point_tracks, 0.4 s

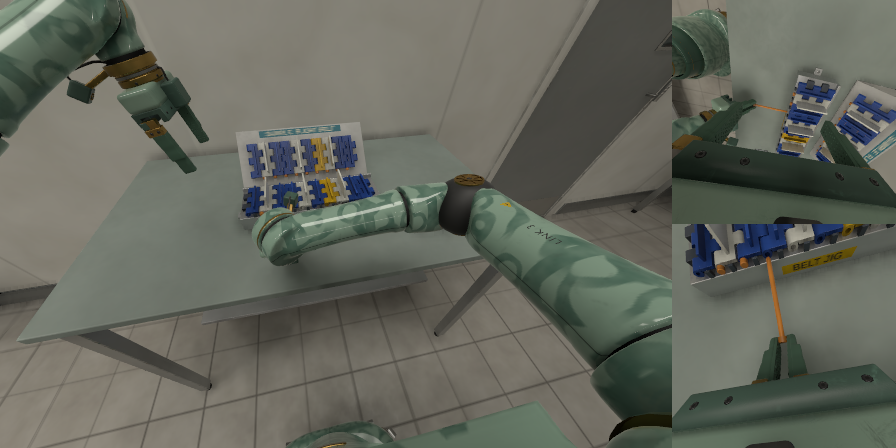R -112 55 560, -13 17 98, 98 -14 15, 10. L -278 -146 442, 20 65 73, -19 -71 68, 110. Base. Head -11 46. Camera 1343, 0 -70 -72
0: (286.3, 240.6, 0.443)
1: (284.2, 245.8, 0.558)
2: (296.5, 243.9, 0.562)
10: (143.6, 81.0, 0.354)
11: (200.9, 134.3, 0.486)
12: (185.4, 166.5, 0.397)
base: (0.000, 0.000, 0.000)
head: (-0.199, 0.800)

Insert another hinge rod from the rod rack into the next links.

0: (286.5, 234.0, 0.455)
1: (286.2, 240.2, 0.571)
2: (294.2, 238.9, 0.574)
10: (143.9, 80.9, 0.354)
11: (201.1, 134.3, 0.486)
12: (185.6, 166.4, 0.397)
head: (-0.196, 0.800)
